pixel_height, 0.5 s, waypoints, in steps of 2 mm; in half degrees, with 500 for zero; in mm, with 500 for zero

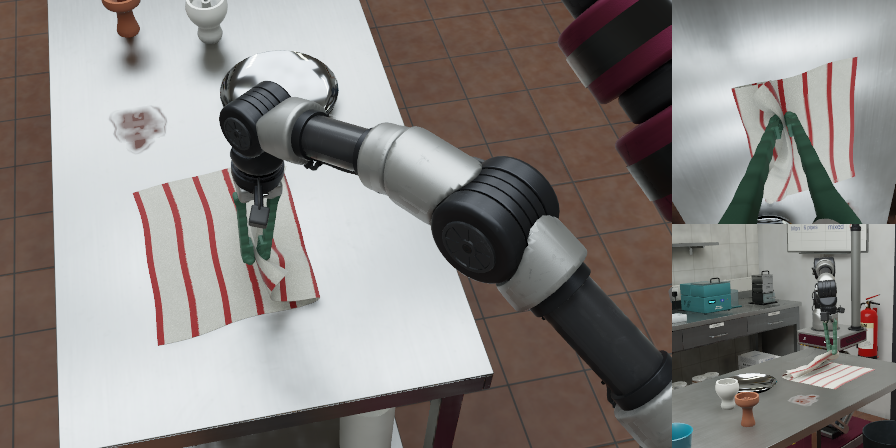R -115 1070 807, -8 100 -3, -95 -9 -28, 3. Camera 2044, 0 78 63, 100 0 0

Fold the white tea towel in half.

R226245506498500506503
